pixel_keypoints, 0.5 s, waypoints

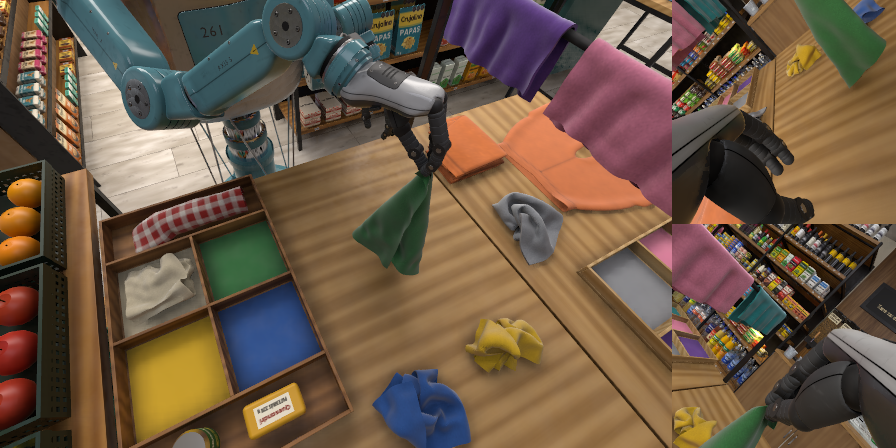R 120 -83 396, 39 72 57, 72 15 -68, 0, tips 14 42 125, 20 51 126, 4 49 126. L 96 -226 711, 2 59 81, -71 -56 42, 38, tips 15 -20 125, 21 -73 125, 4 -73 126. Base. Camera 1379, 4 -53 -85

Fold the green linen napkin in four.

R565267501583406500596406500t503520492i500487494m501493496 L545283500529348502550366498t500500500i500500500m500500499 B500500500
